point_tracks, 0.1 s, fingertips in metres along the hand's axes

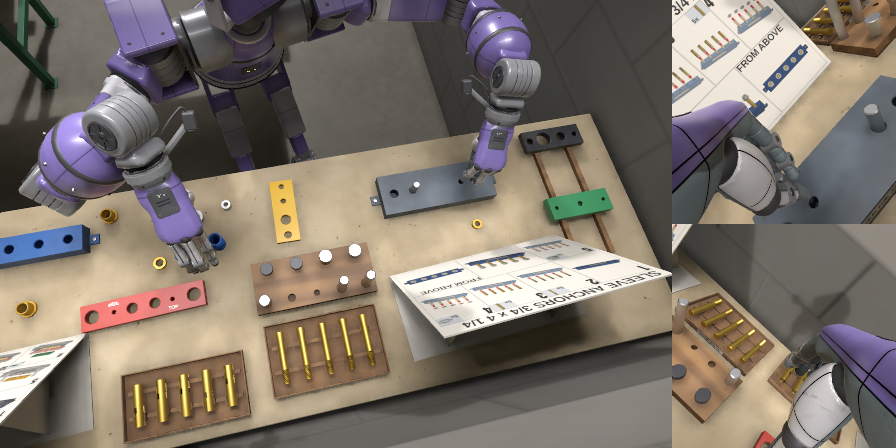R -236 13 691, -4 31 95, 41 87 -27, 96, tips 15 -12 123, 21 106 124, 4 106 125, -13 107 122. L 308 -122 921, -4 30 95, 11 -95 31, 2, tips 15 -37 124, 23 -53 125, 6 -56 125, -10 -43 55. Base. Camera 920, 4 -31 -95
0: (174.6, 206.5, 0.577)
1: (187.6, 201.8, 0.707)
2: (209.1, 261.1, 0.676)
3 thumb: (0.015, -0.012, 0.123)
4 index: (0.021, 0.106, 0.124)
5 middle: (0.004, 0.106, 0.125)
6 ring: (-0.013, 0.107, 0.122)
10: (490.7, 143.9, 0.807)
11: (469.3, 165.3, 0.924)
12: (469.3, 174.0, 0.917)
13 thumb: (0.015, -0.037, 0.124)
14 index: (0.023, -0.053, 0.125)
15 middle: (0.006, -0.056, 0.125)
16 ring: (-0.010, -0.043, 0.055)
base: (0.000, 0.000, 0.000)

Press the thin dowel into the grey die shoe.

0: (174.6, 206.4, 0.577)
1: (187.6, 201.8, 0.707)
2: (209.0, 261.1, 0.676)
10: (490.1, 145.0, 0.814)
11: (469.0, 166.6, 0.931)
12: (469.0, 174.5, 0.925)
13 thumb: (0.014, -0.048, 0.121)
14 index: (0.022, -0.050, 0.124)
15 middle: (0.006, -0.048, 0.121)
